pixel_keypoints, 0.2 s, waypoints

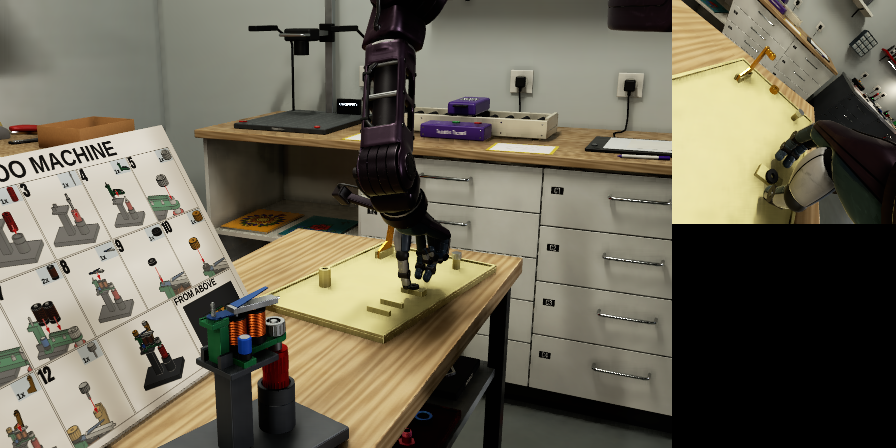R 115 77 1092, 0 96 27, 62 -21 76, 29, tips 13 18 105, 20 60 105, 6 60 106, -9 34 56, -18 32 50. Base. Camera 402, 0 -96 -27

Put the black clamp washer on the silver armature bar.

R579468502569593503585580500t500500500i500500500r500500500l500500500 B500500500
